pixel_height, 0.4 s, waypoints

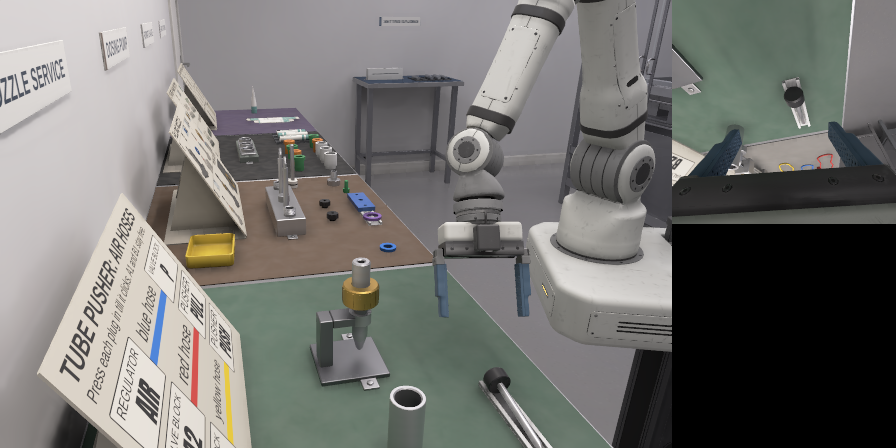R 209 388 653, 1 85 -52, 100 0 2, 102. Base. Camera 508, 0 37 93, 100 0 0

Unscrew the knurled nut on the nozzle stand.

R428241208532540496500 B500500500
